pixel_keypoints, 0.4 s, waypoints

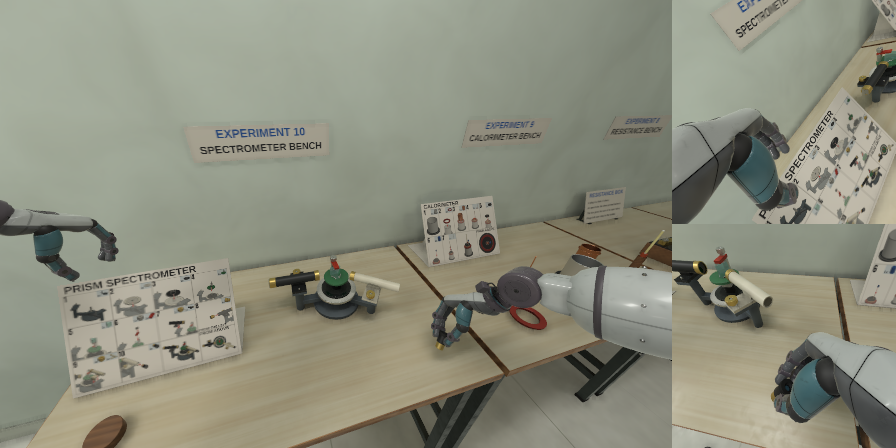R 316 326 651, -39 92 7, -15 -14 98, 16, tips 22 42 153, 34 77 154, 9 79 154. L -602 96 547, 0 88 48, -19 47 -86, 52, tips 21 -22 153, 33 -94 154, 9 -95 154. Base. Head -9 29. Camera 1555, 0 -88 -48

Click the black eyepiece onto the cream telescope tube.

R626602550604650538601646516t502525491i497487496m499486494 L226493500235574493271543505t500501500i500501500m500499500 B500500500 E500500
